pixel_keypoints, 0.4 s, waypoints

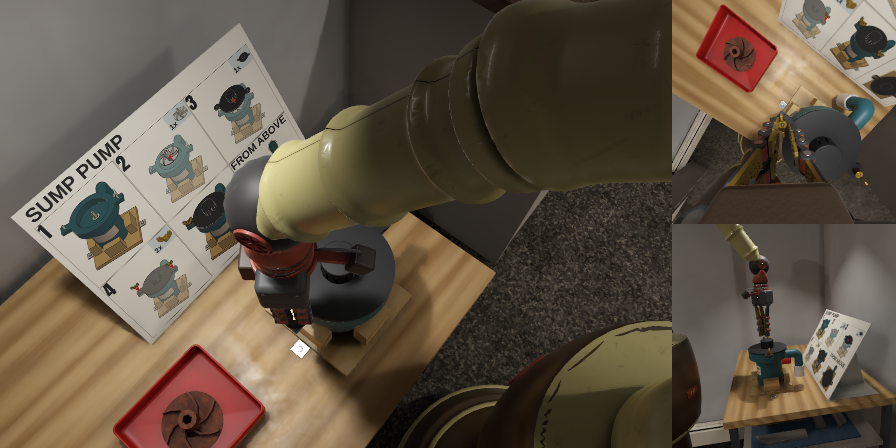R -52 103 763, 1 43 90, 3 -90 43, 16. Camera 942, -1 -44 -90

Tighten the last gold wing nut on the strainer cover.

R449570499454649494457593503
